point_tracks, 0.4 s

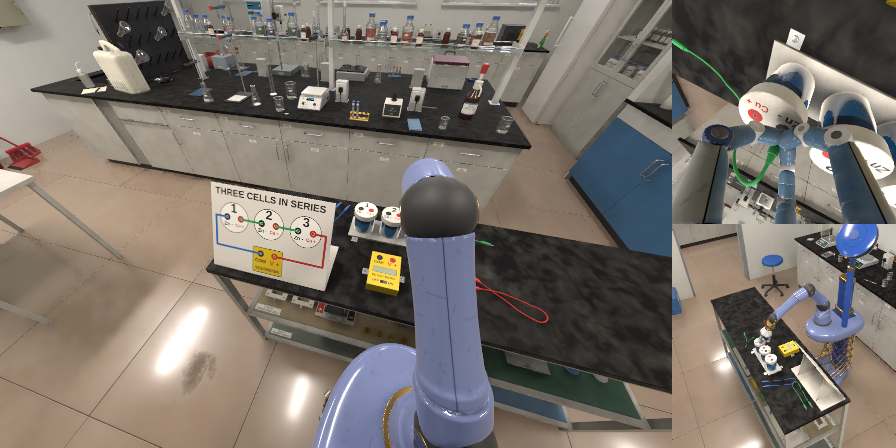R 295 -24 815, 31 37 87, -89 -20 40, 0, tips 0 -12 132, 3 0 130, -5 7 133. Base. Head 15 47. Camera 703, 0 -68 -73
0: (416.4, 201.3, 0.710)
1: (419.0, 216.9, 0.811)
2: (413.3, 215.8, 0.819)
3: (0.000, -0.012, 0.132)
4: (0.003, 0.000, 0.130)
5: (-0.005, 0.007, 0.133)
base: (0.000, 0.000, 0.000)
head: (0.260, 0.821)

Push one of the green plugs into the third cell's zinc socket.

0: (416.2, 201.9, 0.714)
1: (419.1, 217.3, 0.815)
2: (412.9, 216.2, 0.823)
3: (0.000, 0.001, 0.123)
4: (-0.012, -0.007, 0.118)
5: (0.010, -0.006, 0.117)
head: (0.259, 0.821)
